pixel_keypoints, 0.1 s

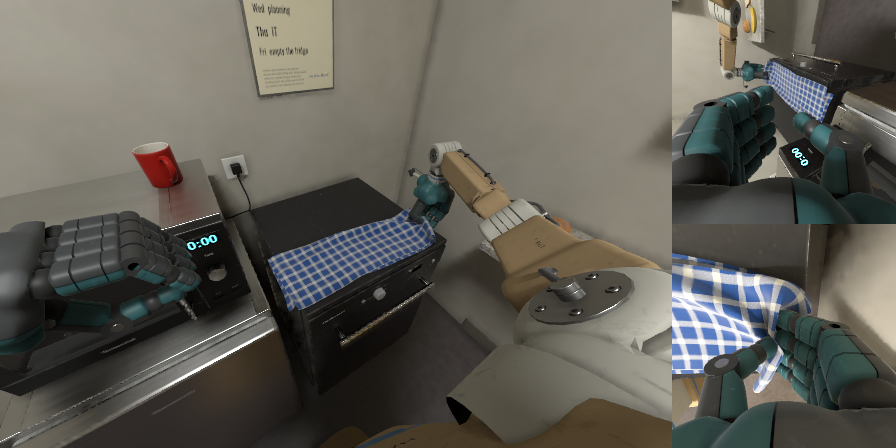R 339 -28 886, 4 69 73, 85 -40 33, 0, tips 0 -23 178, 43 -1 182, 14 -1 182, -14 -1 182, -43 -1 182. L -236 76 324, 69 7 72, -38 88 27, 26, tips 0 27 180, 43 -24 183, 14 -24 183, -14 -24 183, -43 -24 183. Head -31 39. Camera 604, 0 -77 -63

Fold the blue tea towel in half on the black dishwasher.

R596455493585494490589491490t500513496i500496498m500496498r500496498l500496498 L192595499330600501336556497t500500500m500499500r500500500 E500500
